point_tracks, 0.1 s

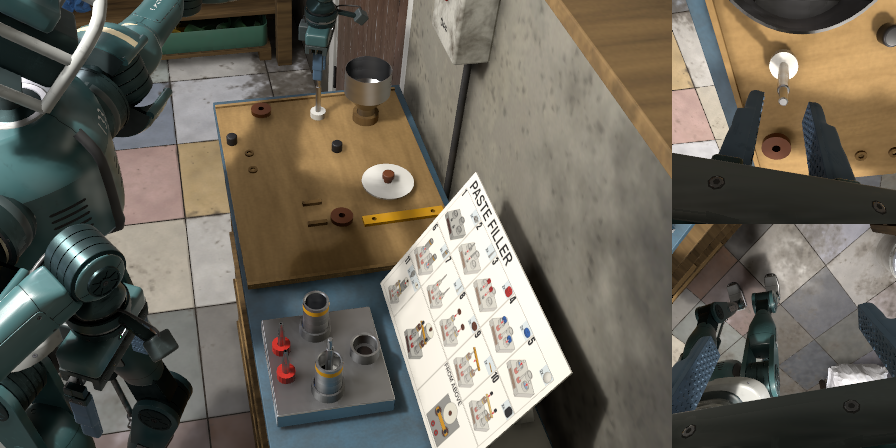R -253 185 988, -3 71 71, -30 67 -68, 110. L -36 -340 1876, -4 70 71, -16 70 -70, 32. Base. Camera 1227, 3 -71 -71
0: (99.3, 317.9, 0.903)
1: (141.7, 340.1, 1.032)
2: (88.7, 429.8, 0.944)
10: (320.0, 20.7, 1.791)
11: (316.4, 75.1, 1.858)
12: (320.5, 61.6, 1.894)
base: (0.000, 0.000, 0.000)

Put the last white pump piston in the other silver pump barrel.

0: (99.5, 317.8, 0.903)
1: (141.8, 339.9, 1.032)
2: (88.8, 429.6, 0.944)
10: (319.6, 30.2, 1.809)
11: (316.1, 83.7, 1.876)
12: (320.2, 70.2, 1.912)
